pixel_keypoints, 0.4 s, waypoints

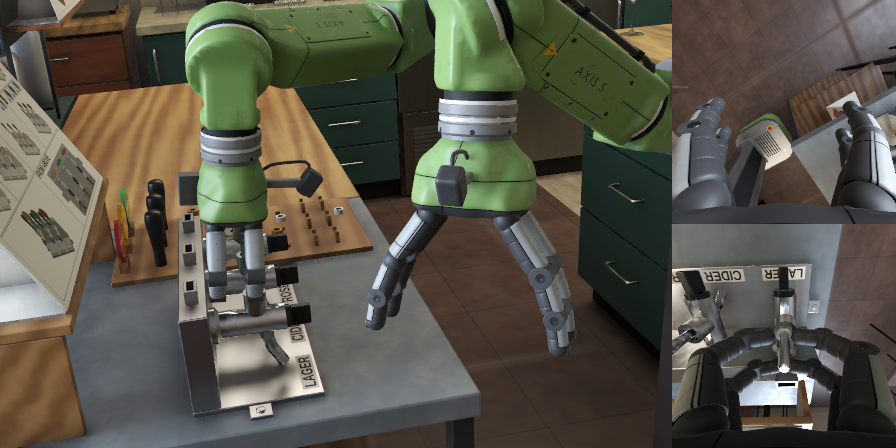R -107 74 864, -2 93 37, 17 36 -92, 15, tips 19 -16 130, 18 15 130, -18 10 130, -18 -10 130. L 108 78 667, 0 98 21, -92 -9 38, 126, tips 18 74 147, 18 -74 147, -18 -74 147, -18 74 147. Base. Camera 501, -7 -92 -38

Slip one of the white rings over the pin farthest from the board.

R395443498398595496398614501t500499500i500500500m500506500r500494500 L637423500 B500500500
